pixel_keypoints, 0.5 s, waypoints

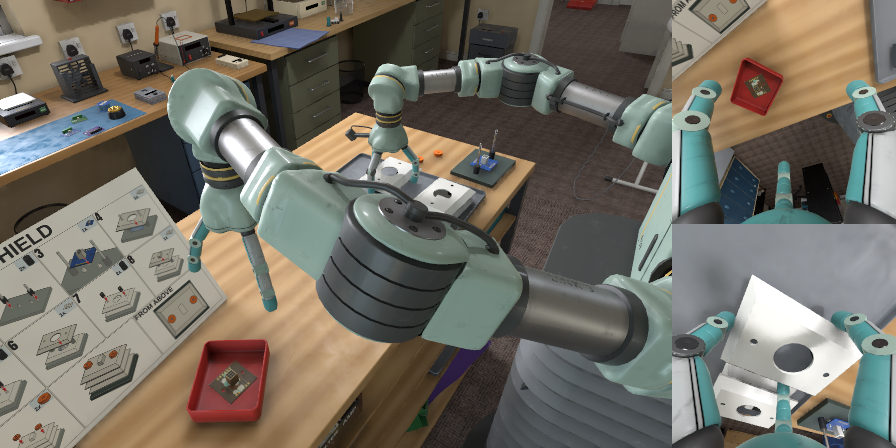R 130 -120 1117, 5 78 63, 64 -51 58, 117, tips 0 -66 147, 58 32 147, -58 32 147. L -124 58 635, 5 78 62, 54 -55 64, 142, tips 0 82 147, 71 -41 147, -71 -41 147. Base. Camera 655, -5 -78 -62

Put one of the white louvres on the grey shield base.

R606302475589387480613357474t500504501i492497501m508497501 L399456500 B500500500
